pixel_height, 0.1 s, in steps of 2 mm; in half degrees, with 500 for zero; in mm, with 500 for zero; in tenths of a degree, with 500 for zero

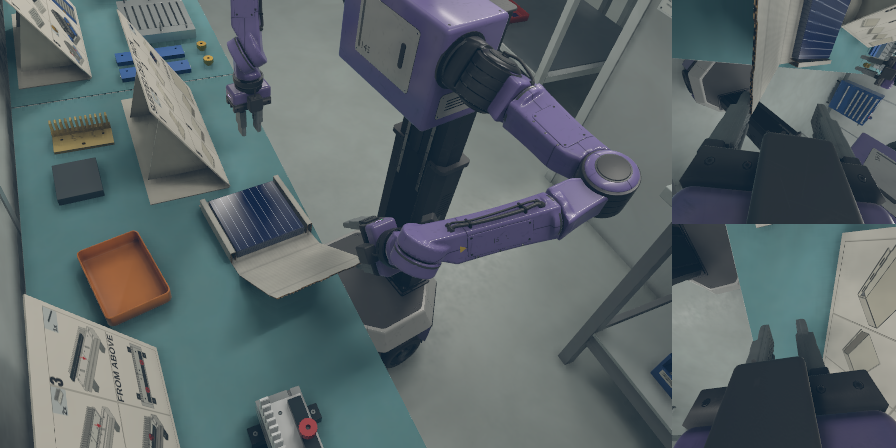R -132 873 1066, 0 100 0, -86 0 -51, 30. L 120 804 657, -36 71 61, -37 -71 60, 74. Base. Camera 1820, 7 75 66, 100 -10 0

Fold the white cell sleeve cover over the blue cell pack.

R249126474 L352226521500500500499
